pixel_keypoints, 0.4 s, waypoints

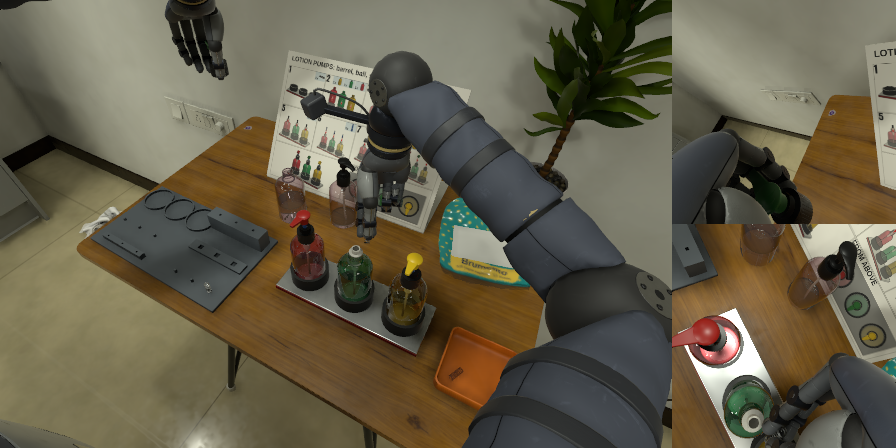R 48 9 573, -6 98 19, 0 -19 98, 0, tips 15 38 124, 24 51 126, 6 53 124, -10 43 56, -22 42 52. L -205 -271 639, 1 69 72, 39 66 -64, 21, tips 16 -28 124, 21 -66 125, 4 -62 125, -12 -59 122, -27 -62 109. Base. Camera 604, -1 -69 -72

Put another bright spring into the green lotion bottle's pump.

R533390503528510504527506504t501504499i499495498m500499499r500500502l501499501 L362147500382268507380259493t501481495i499514495m500503499r500500500 B500500500
